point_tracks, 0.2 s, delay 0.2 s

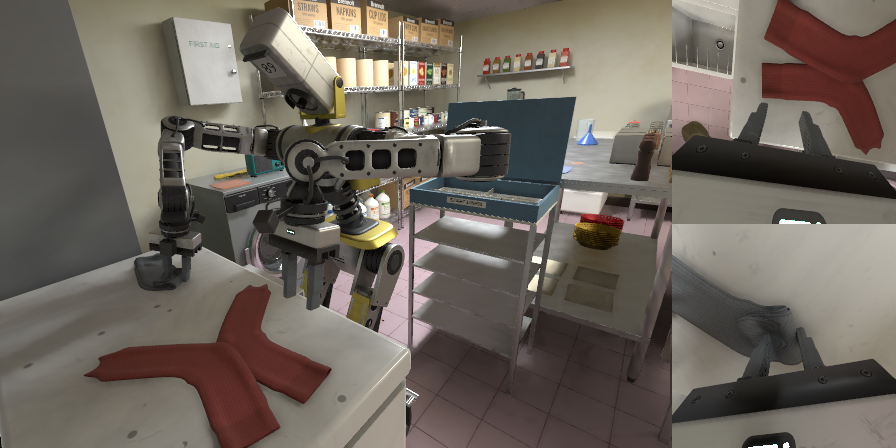R -413 133 869, -13 93 35, 99 15 -4, 35. L -55 112 528, -5 97 22, -73 -19 66, 45. Base. Camera 1266, -6 -94 -34
0: (174.5, 231.8, 0.827)
1: (166.1, 272.4, 0.870)
2: (186.6, 275.8, 0.868)
10: (302.7, 219.9, 0.502)
11: (287.2, 287.6, 0.549)
12: (314.4, 301.1, 0.506)
base: (0.000, 0.000, 0.000)

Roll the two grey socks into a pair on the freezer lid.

0: (172.6, 232.4, 0.828)
1: (167.4, 273.5, 0.872)
2: (182.7, 275.9, 0.870)
10: (302.4, 219.9, 0.502)
11: (286.9, 287.6, 0.549)
12: (314.1, 301.1, 0.506)
